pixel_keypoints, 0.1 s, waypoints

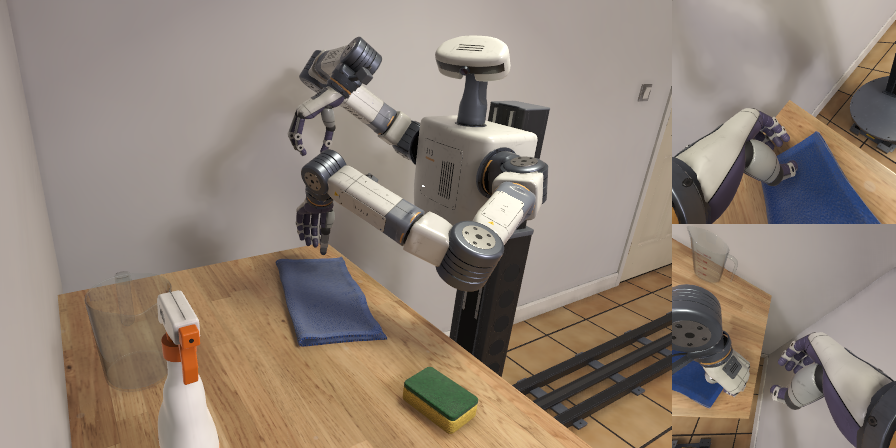R -51 -170 1092, -4 93 38, -97 5 -22, 32, tips 15 23 125, 21 70 125, 4 70 125, -13 71 122, -28 73 109. L -33 49 1118, -2 95 31, 19 31 -93, 32, tips 15 -24 124, 21 -70 125, 4 -71 125, -13 -71 121, -27 -73 109. Camera 521, 4 -93 -38

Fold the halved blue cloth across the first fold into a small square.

R478306500487387499467387500t500500500i500500500m500500500r500500500l500500500 L485473513486552516482541510t500500500i500500500m500500500r500500500l500500500
